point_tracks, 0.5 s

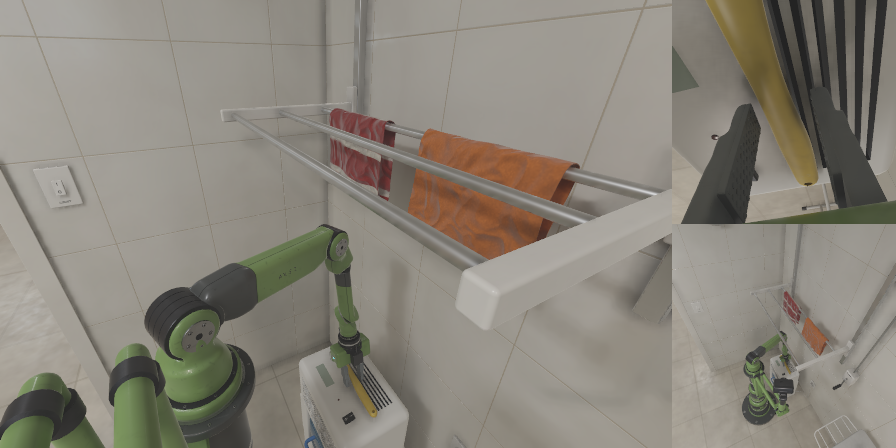R 54 474 919, 10 95 29, 88 -22 43, 38. Camera 1416, 0 -89 -46
0: (349.3, 346.8, 0.885)
1: (344.4, 384.3, 0.907)
2: (360.9, 375.8, 0.932)

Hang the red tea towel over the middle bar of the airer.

0: (332.6, 318.8, 0.870)
1: (329.6, 359.6, 0.884)
2: (348.1, 350.0, 0.913)
